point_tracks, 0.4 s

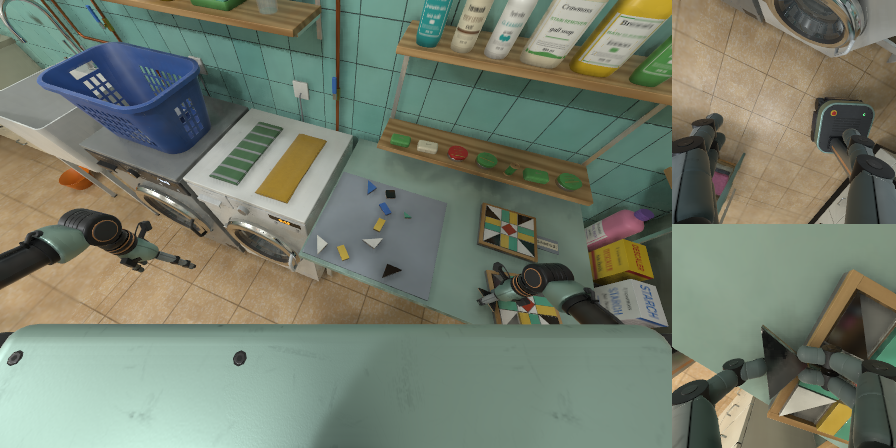R 510 247 746, 0 50 87, 94 -29 17, 28, tips 0 -24 129, 12 21 130, -12 21 130. L -511 124 671, 0 50 87, 100 0 0, 126, tips 0 75 145, 12 -74 147, -12 -74 147. Base. Camera 801, 0 -50 -87
0: (513.1, 288.1, 0.642)
1: (482.2, 299.6, 0.742)
2: (494.0, 294.5, 0.751)
3: (0.000, -0.024, 0.129)
4: (0.012, 0.021, 0.130)
5: (-0.012, 0.021, 0.130)
10: (133.2, 248.3, 0.567)
11: (188.8, 264.5, 0.671)
12: (140.2, 264.4, 0.671)
13: (0.000, 0.075, 0.145)
14: (0.012, -0.074, 0.147)
15: (-0.012, -0.074, 0.147)
base: (0.000, 0.000, 0.000)

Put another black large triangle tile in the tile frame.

0: (530.6, 303.2, 0.621)
1: (496.9, 308.7, 0.727)
2: (508.0, 311.7, 0.723)
3: (0.000, -0.022, 0.128)
4: (0.012, 0.018, 0.129)
5: (-0.012, 0.018, 0.129)
10: (133.3, 248.2, 0.567)
11: (188.9, 264.4, 0.671)
12: (140.2, 264.4, 0.671)
